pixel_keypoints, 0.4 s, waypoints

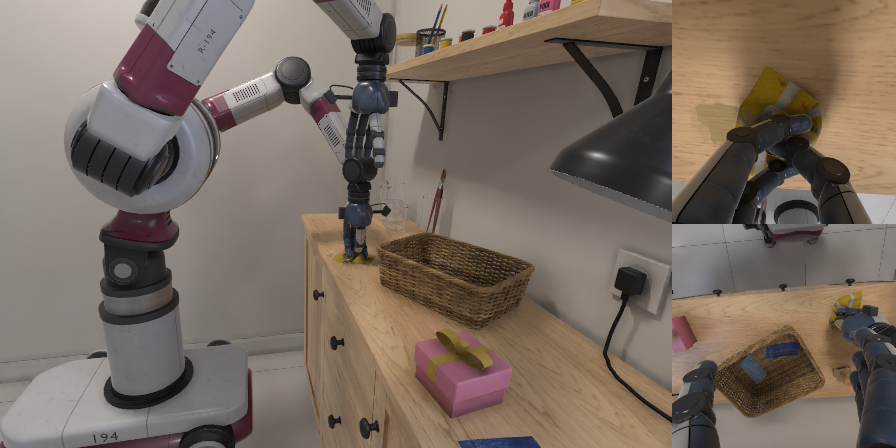R 67 -146 788, -3 96 28, -22 -28 93, 126, tips 0 -75 145, 23 74 147, 0 74 147, -23 74 147. L 57 80 1043, -3 96 28, 22 28 -93, 0, tips 0 -7 140, 23 15 139, 0 -19 152, -23 14 139. Camera 391, 3 -96 -28

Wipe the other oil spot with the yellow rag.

R533308500 L523484477523550473520544481t500484488i500500500m500537484r500500500
